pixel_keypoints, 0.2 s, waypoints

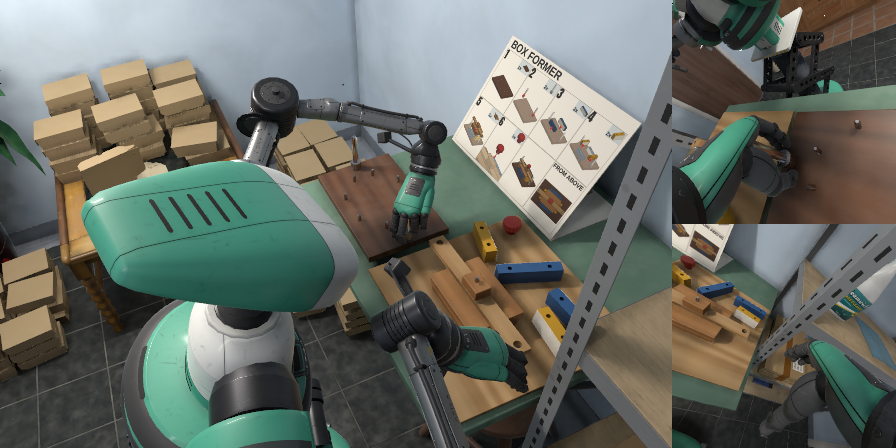R 194 219 803, 8 70 71, 98 -20 9, 96, tips 15 -12 123, 21 106 124, 4 106 125, -13 107 122, -28 104 102. L 154 11 1238, 7 70 71, 44 -66 61, 34, tips 15 -22 124, 23 -71 125, 7 -71 125, -10 -41 65, -22 -39 60. Base. Camera 1743, -8 -70 -71

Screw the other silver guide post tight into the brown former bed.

R642653500i500500500r500500500 L569446499566494501571519497t500500500i500500500m500499500r500500500l500500500 B500500500
